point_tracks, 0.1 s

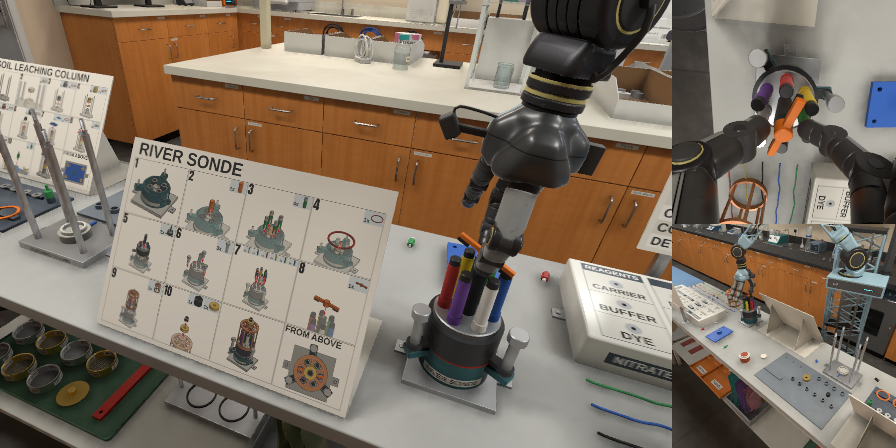R 190 30 488, -15 85 51, 32 -45 84, 25, tips 0 -25 175, 30 118 163, 0 23 178, -30 118 163. Base. Camera 480, 6 -86 -51
0: (526.2, 157.8, 0.427)
1: (487.5, 256.7, 0.469)
2: (487.2, 238.7, 0.507)
3: (0.000, -0.025, 0.175)
4: (0.030, 0.118, 0.163)
5: (0.000, 0.023, 0.178)
6: (-0.030, 0.118, 0.163)
base: (0.000, 0.000, 0.000)

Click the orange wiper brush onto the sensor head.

0: (538.3, 159.7, 0.426)
1: (488.4, 255.7, 0.468)
2: (489.3, 239.0, 0.506)
3: (0.000, -0.026, 0.176)
4: (0.030, 0.121, 0.160)
6: (-0.030, 0.124, 0.157)
base: (0.000, 0.000, 0.001)
